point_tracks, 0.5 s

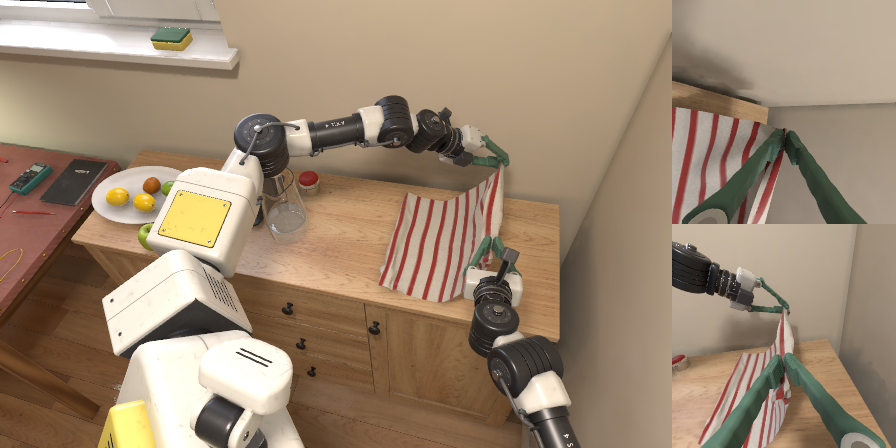R 329 44 979, 26 -53 80, 96 12 -24, 2. L 403 -155 1132, 86 19 47, 51 -35 -79, 2. Camera 1038, -11 -63 -77
0: (491.4, 280.0, 0.882)
1: (485.5, 243.3, 0.981)
2: (496.2, 244.6, 0.976)
10: (464.2, 146.5, 1.076)
11: (503.6, 157.6, 1.124)
12: (496.6, 161.7, 1.141)

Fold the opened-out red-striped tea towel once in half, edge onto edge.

0: (494.5, 272.0, 0.862)
1: (487.0, 236.2, 0.962)
2: (499.7, 237.7, 0.956)
10: (466.4, 137.9, 1.056)
11: (506.0, 149.9, 1.105)
12: (499.4, 153.8, 1.121)
